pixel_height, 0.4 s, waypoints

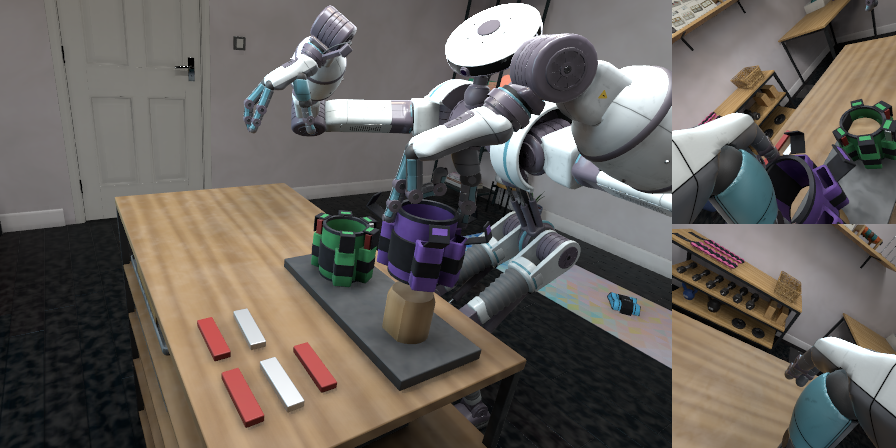R -110 204 1058, 0 100 0, -94 0 -33, 119, tips 21 -13 152, 30 130 154, 6 130 155. L 162 228 615, 0 100 0, 100 0 2, 59, tips 21 -6 154, 22 -116 157, 9 -55 79. Camera 463, 4 39 92, 100 -10 0

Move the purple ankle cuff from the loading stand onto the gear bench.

R281125259 L421211236500500500485t501479500i501515502m500500500
